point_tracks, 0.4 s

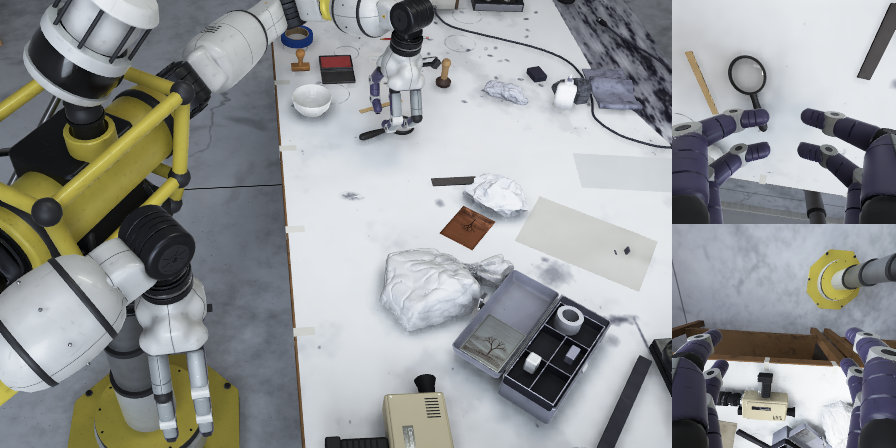R -269 258 1306, -3 69 72, -18 -72 67, 202, tips 29 -117 235, 29 116 235, -29 116 235, -29 -116 235. L 157 -300 2099, -11 68 72, 28 72 -64, 46, tips 29 37 215, 29 -34 210, -29 -34 210, -29 35 211. Camera 1413, 3 -69 -72
0: (175.4, 328.3, 1.219)
1: (187.0, 423.5, 1.232)
2: (181.5, 317.7, 1.381)
3: (0.029, -0.117, 0.235)
4: (0.029, 0.116, 0.235)
5: (-0.029, 0.116, 0.235)
6: (-0.029, -0.116, 0.235)
10: (396.6, 84.0, 2.012)
11: (393.5, 125.6, 2.078)
12: (385.9, 111.2, 2.120)
13: (0.029, 0.037, 0.215)
14: (0.029, -0.034, 0.210)
15: (-0.029, -0.034, 0.210)
16: (-0.029, 0.035, 0.211)

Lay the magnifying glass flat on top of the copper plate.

0: (175.5, 328.1, 1.219)
1: (187.0, 423.4, 1.231)
2: (181.4, 317.7, 1.381)
10: (384.7, 76.4, 2.053)
11: (385.7, 116.5, 2.121)
12: (376.0, 104.8, 2.158)
13: (0.029, 0.032, 0.209)
14: (0.029, -0.030, 0.210)
15: (-0.029, -0.030, 0.209)
16: (-0.029, 0.031, 0.209)
